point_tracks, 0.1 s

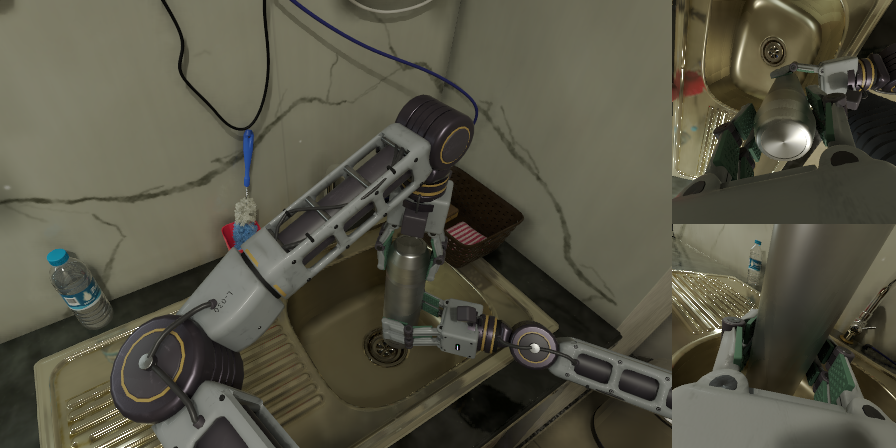R 114 166 766, -92 -15 37, 37 -64 67, 65. L 118 55 665, -1 73 68, 95 21 -22, 65. Camera 737, 1 -73 -69
0: (462.1, 327.1, 0.721)
1: (389.5, 330.0, 0.737)
2: (401.8, 294.5, 0.794)
10: (418.7, 200.1, 0.583)
11: (434.0, 263.1, 0.656)
12: (382.2, 251.1, 0.674)

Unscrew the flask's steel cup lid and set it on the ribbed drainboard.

0: (461.9, 326.9, 0.722)
1: (390.3, 326.9, 0.742)
2: (400.8, 296.9, 0.790)
10: (418.8, 199.7, 0.583)
11: (430.1, 261.9, 0.656)
12: (386.0, 251.7, 0.672)
